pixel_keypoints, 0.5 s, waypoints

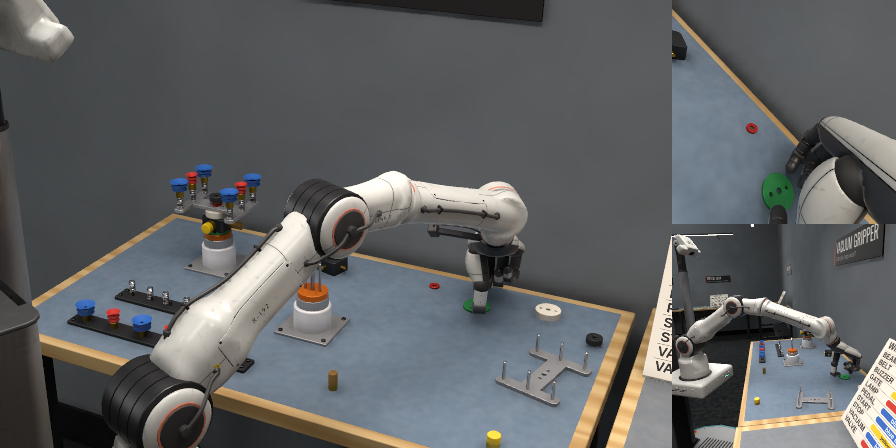R 283 156 1885, -2 91 41, 17 -40 90, 29, tips 23 31 156, 23 102 158, 9 62 105, -14 57 94, -30 55 85. Camera 917, 1 -91 -41

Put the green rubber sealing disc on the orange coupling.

R644542502639633501640613503t501500500i500500500m500500500r500500500l500500500
